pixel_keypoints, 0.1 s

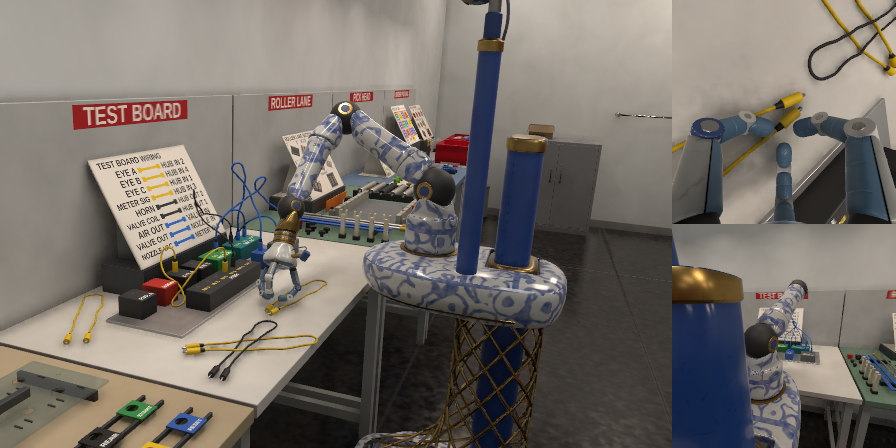R -164 195 1521, -17 94 -29, -93 -25 -26, 25, tips 0 -21 132, 17 10 132, -18 10 132. Base. Camera 597, 5 -97 -25

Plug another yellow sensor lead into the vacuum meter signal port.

R444553498441622497429617499t500504498i494496497m507496497 B500500500
